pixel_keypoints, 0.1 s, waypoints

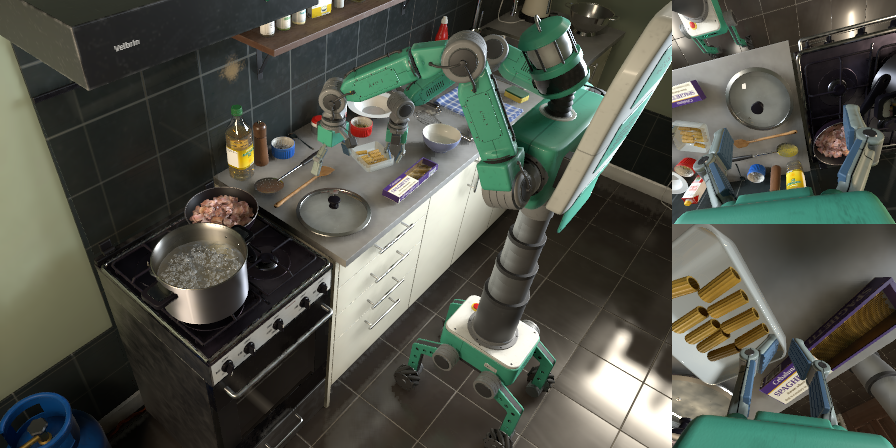R 207 -235 1999, -4 75 67, 98 14 -10, 15. L -13 -170 1573, -4 74 67, -65 49 -58, 116. Base. Camera 1215, 4 -74 -67

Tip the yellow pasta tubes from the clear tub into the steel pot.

R560355496553398496559398497 L496355500479425500510395500 B500500500
